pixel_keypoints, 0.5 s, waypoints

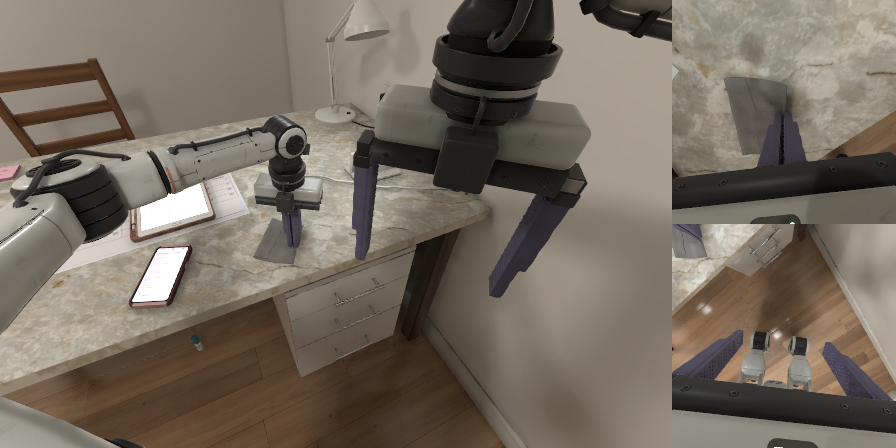R 96 40 313, 0 74 67, 94 23 -26, 128. L -98 38 694, -3 73 68, 99 11 -7, 3. Camera 509, 0 -74 -67

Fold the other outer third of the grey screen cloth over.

R621406502 L442455495460517487448518492
